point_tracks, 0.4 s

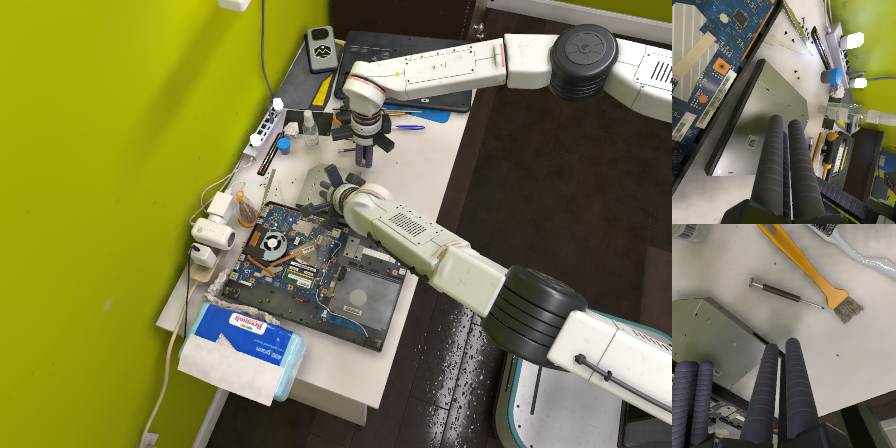R 70 -155 1213, 2 52 86, 29 -82 49, 12. L -24 -83 1180, -37 -23 90, -41 -83 -38, 10. Camera 1805, -5 -44 -90
0: (365.0, 126.0, 1.111)
1: (361.9, 164.6, 1.205)
2: (365.3, 154.6, 1.221)
10: (344.5, 197.5, 1.073)
11: (322.4, 182.7, 1.175)
12: (327.6, 193.3, 1.186)

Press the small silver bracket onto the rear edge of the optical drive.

0: (365.2, 125.3, 1.110)
1: (362.1, 163.5, 1.205)
2: (365.2, 154.5, 1.219)
10: (344.6, 199.8, 1.087)
11: (322.5, 185.1, 1.189)
12: (327.7, 195.5, 1.200)
